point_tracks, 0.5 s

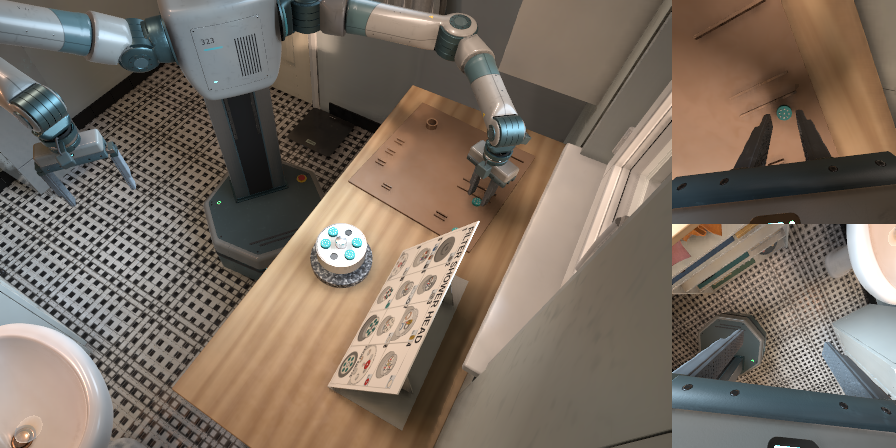R -556 -77 1057, 1 54 84, -94 30 -18, 128. L 411 -81 1286, 1 54 84, 60 67 -44, 39. Base. Camera 1088, -1 -55 -84
0: (75.3, 156.6, 0.957)
1: (132.4, 181.8, 1.071)
2: (67.9, 199.5, 1.044)
10: (489.1, 167.8, 1.185)
11: (485.2, 201.4, 1.273)
12: (470.1, 188.3, 1.299)
base: (0.000, 0.000, 0.000)

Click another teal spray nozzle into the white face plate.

0: (75.3, 156.6, 0.957)
1: (132.4, 181.7, 1.071)
2: (68.0, 199.4, 1.044)
10: (488.7, 168.3, 1.185)
11: (484.8, 201.9, 1.272)
12: (469.7, 188.8, 1.298)
base: (0.000, 0.000, -0.001)
